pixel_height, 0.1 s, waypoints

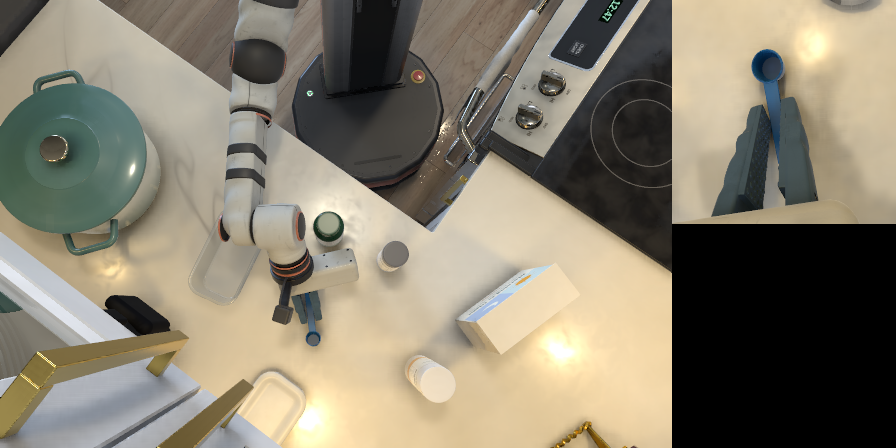R -51 916 -14, 14 77 -63, -97 0 -23, 14. Camera 936, 0 99 16, 100 0 0

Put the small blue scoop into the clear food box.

R305313020501499500486
